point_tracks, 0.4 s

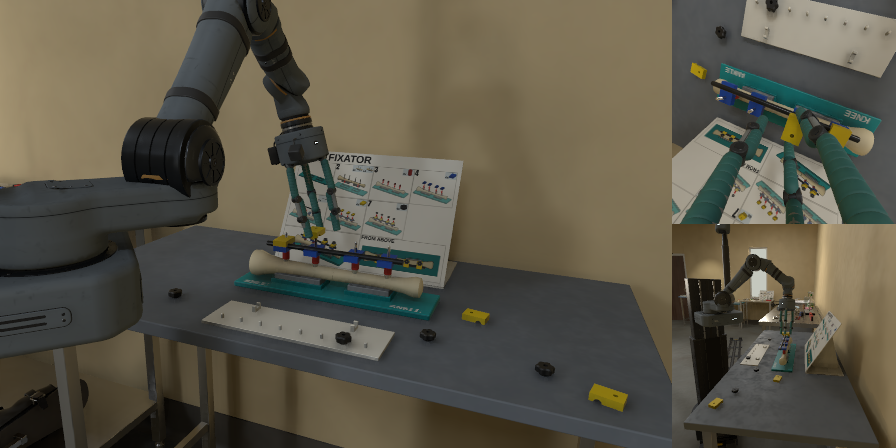R -31 5 1062, 23 96 15, -77 27 -58, 51. Base. Camera 1273, 2 -97 -26
0: (306.4, 168.5, 1.043)
1: (333.3, 220.6, 1.082)
2: (306.2, 230.2, 1.041)
base: (0.000, 0.000, 0.000)

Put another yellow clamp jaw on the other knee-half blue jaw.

0: (305.6, 171.2, 1.044)
1: (331.2, 223.7, 1.081)
2: (307.5, 232.2, 1.045)
